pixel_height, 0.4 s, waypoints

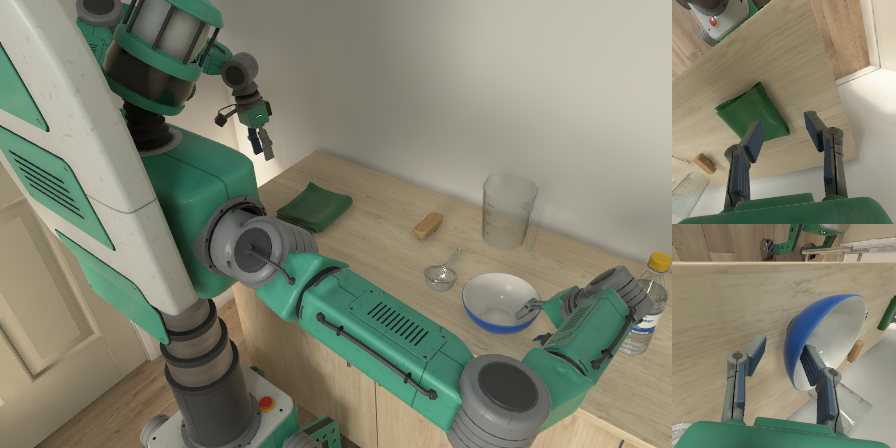R 316 787 697, -35 81 48, -47 -59 65, 45. L -237 677 1234, 12 99 -8, -58 13 80, 50. Base. Camera 837, -4 60 80, 100 7 0

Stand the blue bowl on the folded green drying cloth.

R531326050500500500455 L262151160 B500500500
